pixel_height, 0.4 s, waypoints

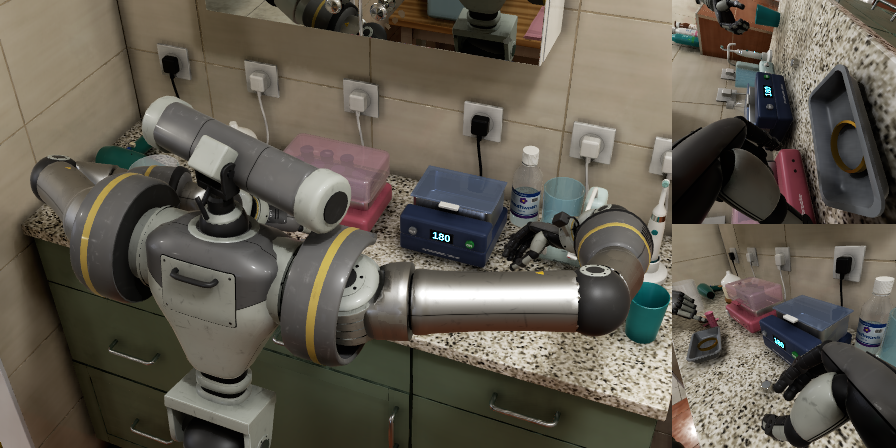R 271 1078 1248, -69 70 -16, -15 8 99, 22, tips 13 22 104, 17 56 105, 3 57 105, -10 57 102, -23 58 92. L -130 1138 1420, 14 79 59, -99 11 10, 59, tips 13 10 103, 13 -86 105, 6 -36 62, -9 -34 55, -18 -33 49. Camera 1229, -3 62 78, 100 4 0

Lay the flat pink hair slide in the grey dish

R511258151500500500499t500500500l500499500 L279216112484451491501t500500500i500498500m500500500r500500500l500501501
